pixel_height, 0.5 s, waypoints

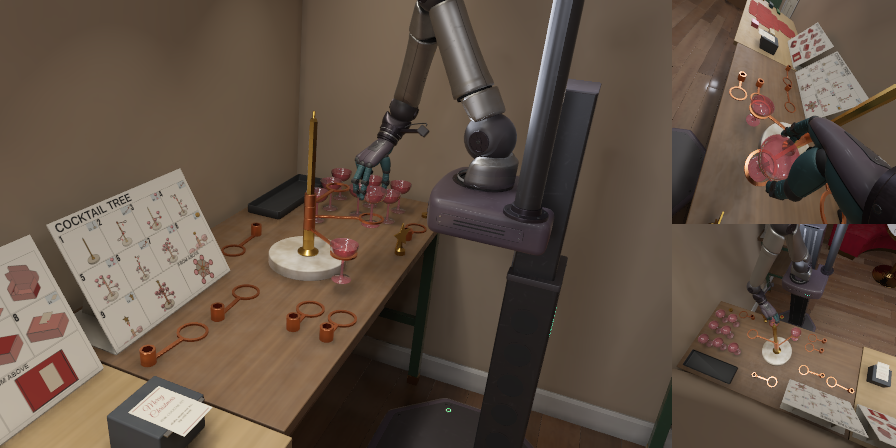R 133 555 1485, 3 100 -3, -77 1 -63, 69, tips 15 9 125, 24 96 127, 6 89 125, -10 42 56, -22 42 51. Base. Camera 775, 2 41 91, 100 -6 0

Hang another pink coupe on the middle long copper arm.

R372192212500500500485t500509500i500500500m500492499r500500500l500500500 B500500500
